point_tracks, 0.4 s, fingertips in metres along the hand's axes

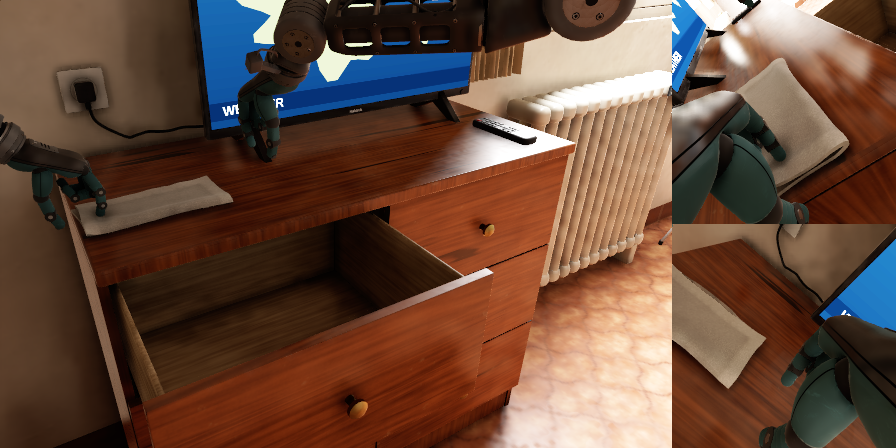R -124 -131 885, -1 88 48, -64 -37 67, 28, tips 15 17 125, 15 77 125, 6 43 74, -10 40 66. L -419 -14 871, 7 86 51, -85 32 -41, 29, tips 15 -17 125, 14 -79 125, 6 -44 74, -10 -40 66. Base. Camera 1278, 0 -88 -48
0: (255.3, 69.9, 0.827)
1: (268.1, 147.6, 0.868)
2: (252.2, 139.7, 0.901)
3 thumb: (0.015, 0.017, 0.125)
4 index: (0.015, 0.077, 0.125)
5 middle: (0.006, 0.043, 0.074)
6 ring: (-0.010, 0.040, 0.066)
10: (52.6, 145.6, 0.810)
11: (61.7, 219.1, 0.861)
12: (93.6, 209.6, 0.881)
13 thumb: (0.015, -0.017, 0.125)
14 index: (0.014, -0.079, 0.125)
15 middle: (0.006, -0.044, 0.074)
16 ring: (-0.010, -0.040, 0.066)
base: (0.000, 0.000, 0.000)

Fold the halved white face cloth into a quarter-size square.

0: (255.2, 69.9, 0.827)
1: (268.1, 147.6, 0.868)
2: (252.1, 139.6, 0.901)
3 thumb: (0.015, 0.016, 0.124)
6 ring: (-0.010, 0.040, 0.065)
10: (12.2, 165.6, 0.792)
11: (51.3, 232.0, 0.860)
12: (77.9, 215.1, 0.871)
14 index: (0.015, -0.075, 0.125)
16 ring: (-0.010, -0.040, 0.065)
